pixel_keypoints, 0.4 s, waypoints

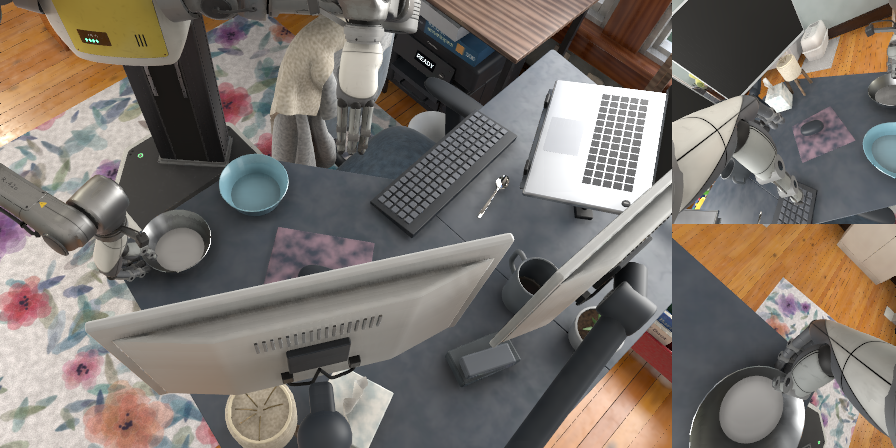R -395 80 1144, 34 13 93, -65 74 14, 11, tips 16 35 134, 25 62 136, 6 63 135, -11 63 131. L 21 -188 1000, -4 48 88, 5 -88 48, 104, tips 9 10 133, 25 -112 135, 6 -113 135, -11 -113 131. Camera 1095, 3 -48 -88

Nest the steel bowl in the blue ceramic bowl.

R268550500314550501307561499t500503500i500493500m500492500r500492500 L514273500512306500509385500
